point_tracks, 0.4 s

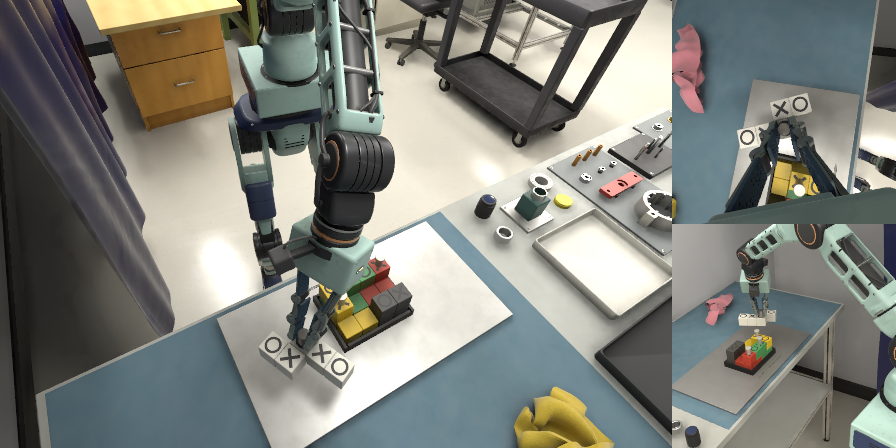R -47 161 585, -25 82 51, -82 -46 34, 17. Camera 1546, 4 -64 -77
0: (322.5, 269.3, 0.524)
1: (313.7, 337.1, 0.579)
2: (294.2, 323.5, 0.592)

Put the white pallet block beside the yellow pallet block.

0: (326.6, 222.1, 0.487)
1: (322.6, 298.9, 0.542)
2: (308.6, 295.2, 0.545)
